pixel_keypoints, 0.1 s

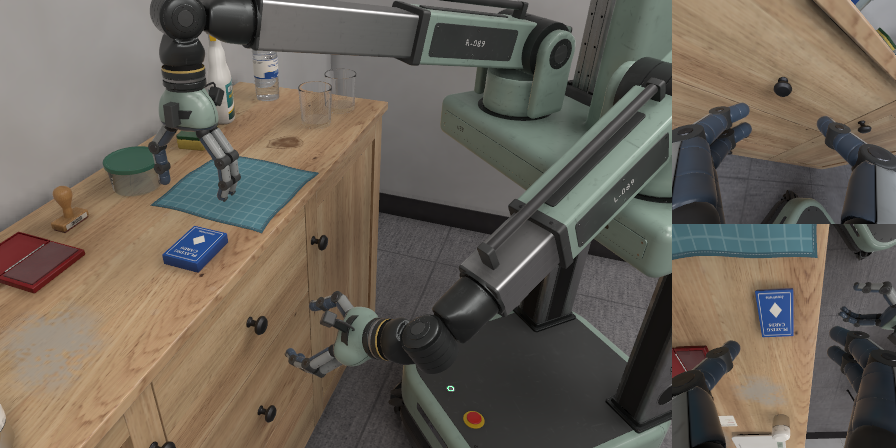R -217 -65 889, -2 88 48, 93 19 -31, 94, tips 0 -56 146, 12 55 146, -12 55 147. L -46 175 946, -70 6 71, 33 -86 40, 70, tips 0 44 146, 12 -44 146, -12 -43 146. Camera 788, -1 -84 -55

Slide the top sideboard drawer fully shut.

done
